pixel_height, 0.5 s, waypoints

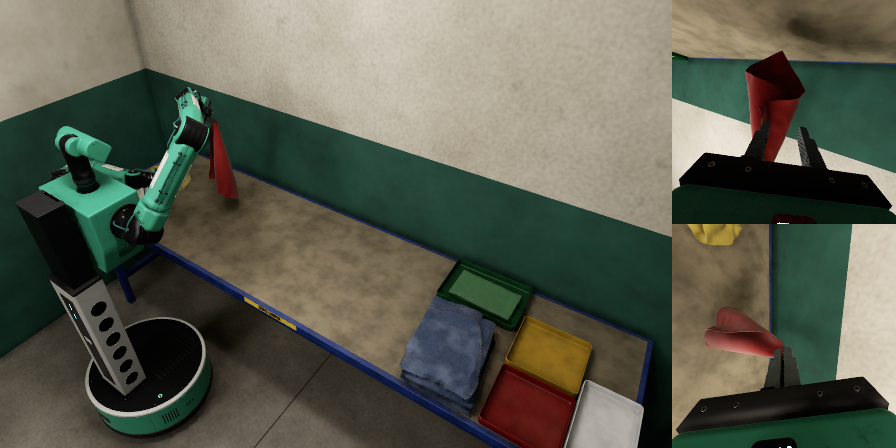R -559 943 1909, 21 75 63, 25 -66 71, 2. L -740 1217 1859, 86 21 46, -47 0 88, 41. Base. Camera 1470, 0 63 78, 100 0 0

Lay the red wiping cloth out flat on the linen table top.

R212117524495525502498 L187178251500483500500 B500500500
